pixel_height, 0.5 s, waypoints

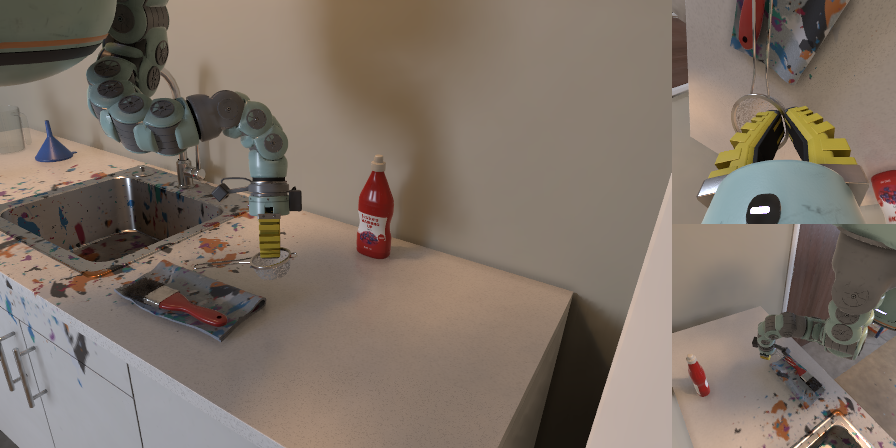R -106 411 788, 3 95 -30, -10 30 95, 1. Camera 520, 1 41 91, 100 -2 0

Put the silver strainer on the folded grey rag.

R224261069492545501499
